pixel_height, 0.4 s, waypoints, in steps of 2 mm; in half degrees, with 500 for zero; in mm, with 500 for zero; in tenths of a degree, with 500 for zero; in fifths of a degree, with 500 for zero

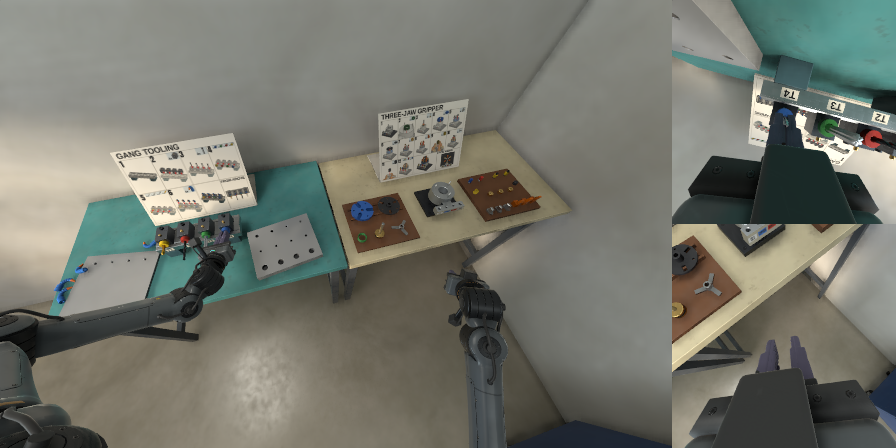R 380 692 215, 26 79 56, 95 -11 -29, 20. L -403 718 371, -17 41 90, -97 8 -22, 5. Base. Head 15 60. Camera 1675, 0 86 51, 100 0 0

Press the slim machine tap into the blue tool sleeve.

R456275492500500500500 L226233479501502499495 B500500500
